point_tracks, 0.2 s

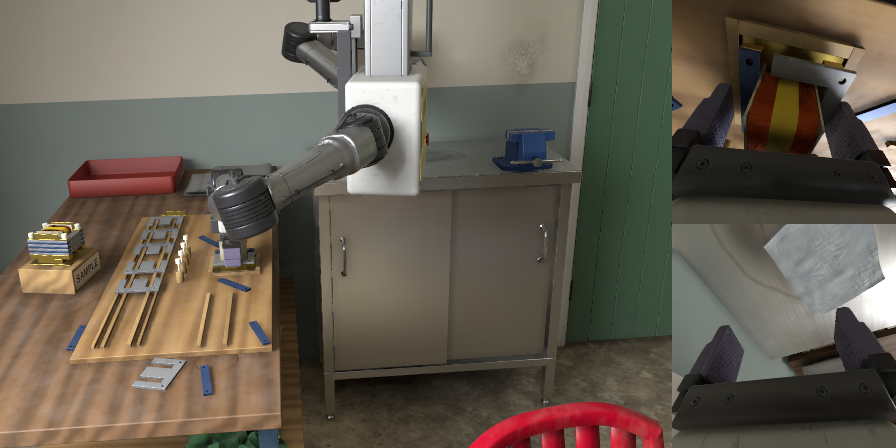R 187 -443 2407, 3 94 35, -16 34 -92, 94. L -245 66 1725, 2 91 42, 8 41 -91, 94. Base. Camera 703, -2 -94 -35
0: (390.7, 54.4, 2.366)
1: (392.1, 87.9, 2.460)
2: (389.1, 93.9, 2.355)
10: (229.0, 204.5, 1.675)
11: (231.9, 261.4, 1.673)
12: (234.0, 240.2, 1.776)
base: (0.000, 0.000, 0.000)

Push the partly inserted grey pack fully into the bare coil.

0: (390.7, 54.3, 2.366)
1: (392.1, 87.8, 2.460)
2: (389.1, 93.8, 2.355)
10: (229.4, 203.5, 1.690)
11: (232.3, 259.9, 1.680)
12: (234.6, 241.4, 1.786)
